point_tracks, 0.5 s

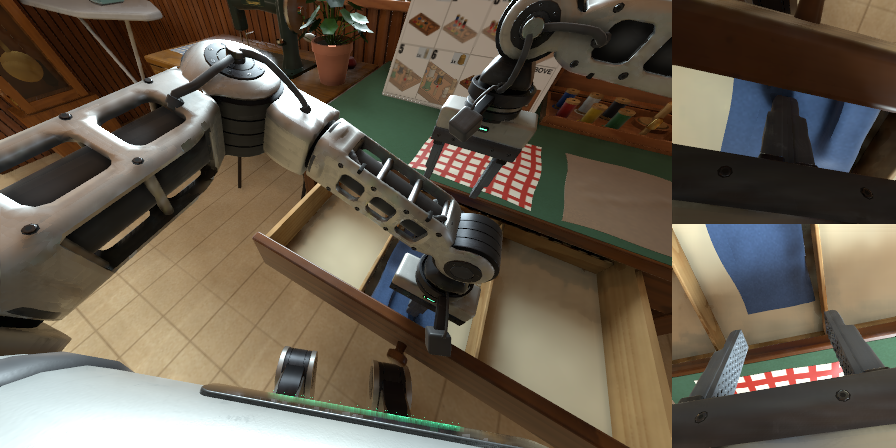R 199 -74 386, 0 62 79, -85 -42 32, 70. L 144 155 412, -1 62 79, -85 -42 32, 0. Base. Head 8 52. Camera 1101, 0 -62 -79
0: (488.7, 109.3, 0.291)
1: (478.7, 189.8, 0.371)
2: (425.2, 171.1, 0.400)
10: (436.8, 280.2, 0.318)
11: (407.9, 304.4, 0.415)
12: (418.4, 310.3, 0.409)
base: (0.000, 0.000, 0.000)
head: (0.139, 0.906)

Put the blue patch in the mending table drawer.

0: (488.7, 109.2, 0.291)
1: (478.7, 189.7, 0.371)
2: (425.2, 171.1, 0.400)
10: (447.1, 286.4, 0.314)
11: (415.5, 309.4, 0.412)
12: (426.4, 315.6, 0.405)
head: (0.137, 0.906)
